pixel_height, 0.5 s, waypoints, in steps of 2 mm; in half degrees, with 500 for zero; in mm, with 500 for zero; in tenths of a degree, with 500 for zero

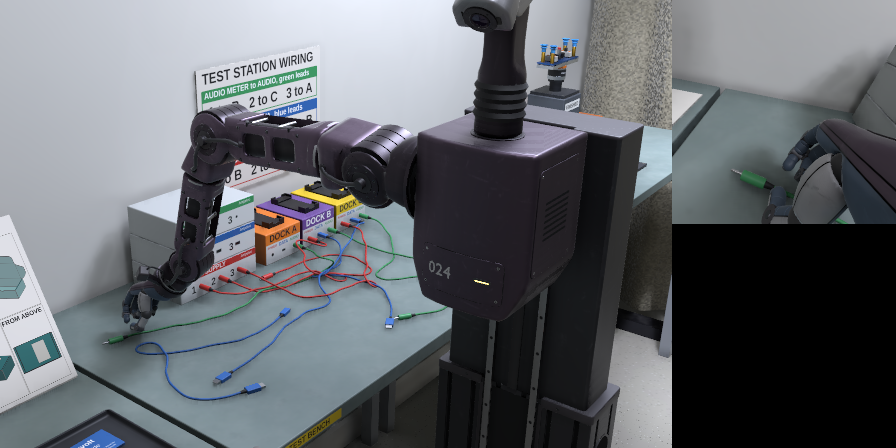R -380 767 1408, -38 89 -25, -55 0 83, 10, tips 14 23 90, 15 55 92, 6 36 62, -8 34 55, -18 32 50. Base. Camera 1642, 0 37 93, 100 -1 0

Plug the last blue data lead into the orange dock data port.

R156306455465554479501t500500500i499500500m500500500r500500500l500500500 B500500500
